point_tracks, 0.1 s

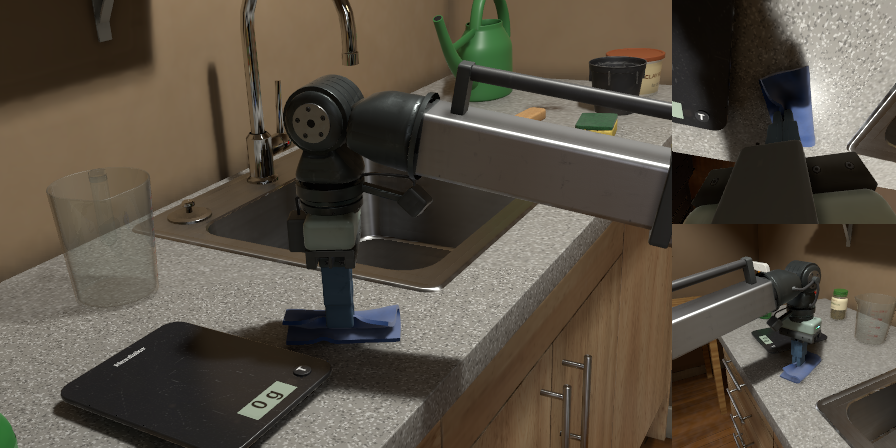R 4 95 913, 7 93 36, 10 -37 93, 3. Camera 1353, -7 -93 -36
0: (331.3, 207.2, 0.869)
1: (338.1, 317.3, 0.902)
2: (340.1, 307.4, 0.923)

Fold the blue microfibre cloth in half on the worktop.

0: (333.0, 207.0, 0.870)
1: (339.0, 321.4, 0.894)
2: (342.5, 303.3, 0.932)
